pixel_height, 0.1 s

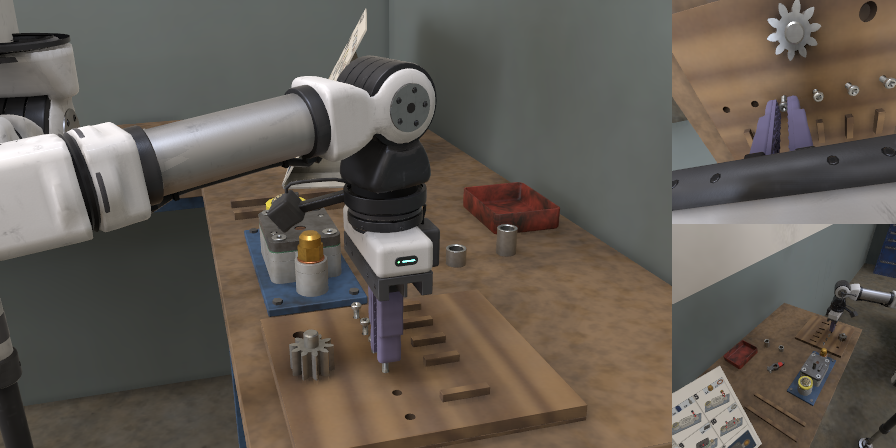R 34 337 566, 0 100 0, -24 0 97, 10. Base. Camera 383, -1 36 93, 100 3 0

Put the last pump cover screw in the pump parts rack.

R385345043500500500490 B500500500
